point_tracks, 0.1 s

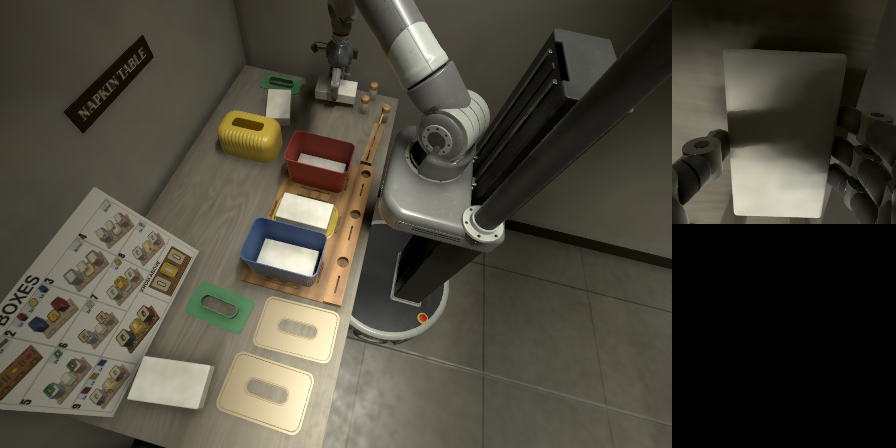R 4 -548 1185, -7 48 88, 15 -86 48, 86, tips 0 -58 176, 30 51 178, 0 51 178, -30 51 178. Base. Camera 836, 7 -48 -88
0: (338.4, 54.7, 1.080)
1: (334.0, 92.9, 1.159)
2: (338.0, 75.7, 1.210)
3: (0.000, -0.058, 0.176)
4: (0.030, 0.051, 0.178)
5: (0.000, 0.051, 0.178)
6: (-0.030, 0.051, 0.178)
base: (0.000, 0.000, 0.000)

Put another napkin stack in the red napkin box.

0: (339.0, 44.3, 1.047)
1: (334.7, 83.1, 1.131)
2: (338.3, 68.3, 1.174)
3: (0.000, -0.047, 0.176)
4: (0.030, 0.045, 0.178)
5: (0.000, 0.045, 0.178)
6: (-0.030, 0.045, 0.178)
